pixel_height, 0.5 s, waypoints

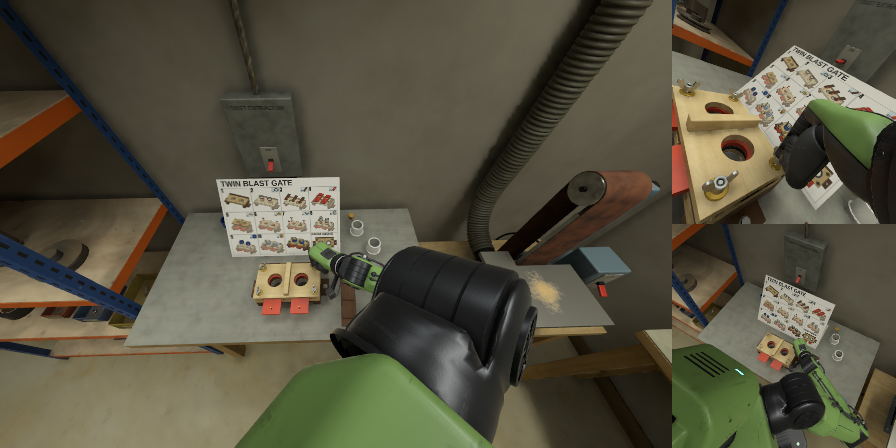R -76 682 370, -29 93 21, -62 -35 70, 0, tips 21 44 80, 18 45 124, 6 43 75, -10 40 66. Base. Head -49 52. Camera 778, 0 78 62, 100 0 0

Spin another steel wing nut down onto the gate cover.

R315262112497499503500t501501501i499502501m500500500r500500500 B500500501
